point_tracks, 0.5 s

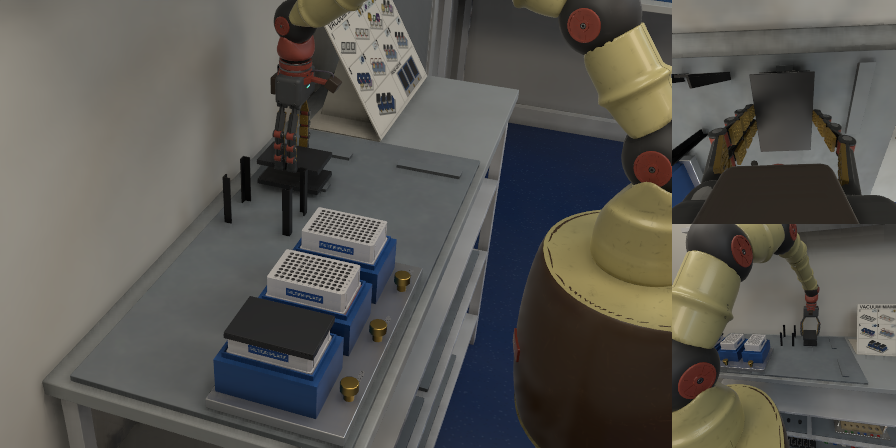R -84 -146 1740, -3 84 54, 32 -50 80, 89. Base. Camera 1752, 3 -85 -53
0: (294.4, 97.5, 1.675)
1: (284.3, 163.3, 1.696)
2: (303.5, 140.4, 1.783)
base: (0.000, 0.000, 0.000)

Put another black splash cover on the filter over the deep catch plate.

0: (297.0, 78.1, 1.574)
1: (286.9, 147.8, 1.594)
2: (306.0, 126.4, 1.678)
